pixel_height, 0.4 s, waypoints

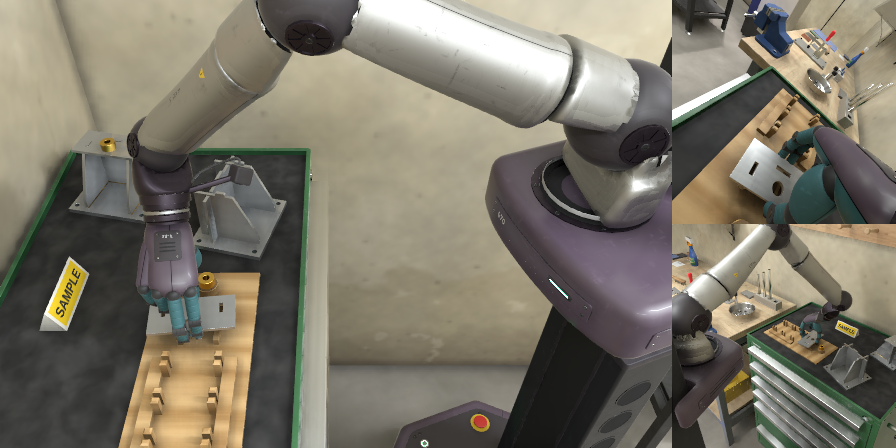R -197 680 535, 0 100 0, 11 0 -99, 54, tips 15 12 124, 24 81 125, 7 81 125, -10 42 56, -22 42 51. Base. Camera 720, 0 69 72, 100 0 0

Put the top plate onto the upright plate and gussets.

R189305054500500500485t500511499i500494500m500495499r500500500l500500500 B500500500
